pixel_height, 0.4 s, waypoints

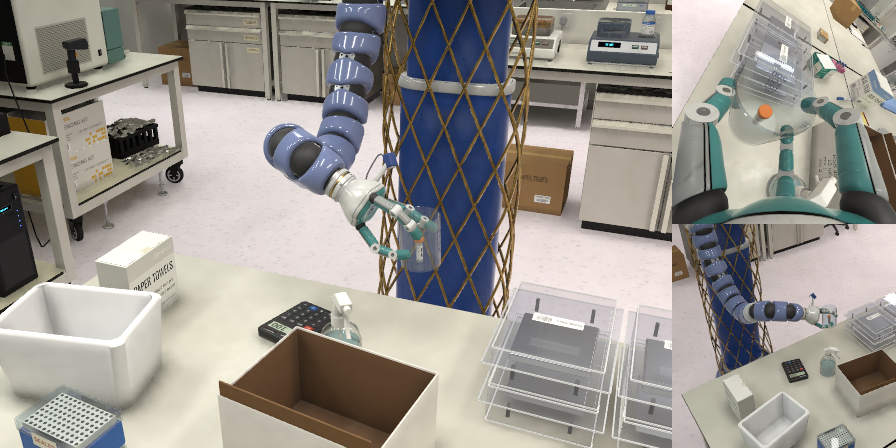R 126 538 1093, 76 42 -49, -54 0 -84, 66, tips 0 -66 151, 23 18 149, -23 18 149. Camera 774, -1 42 91, 100 1 0

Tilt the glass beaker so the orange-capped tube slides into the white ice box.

R358220275500511500485t500513502i496492498m505492498
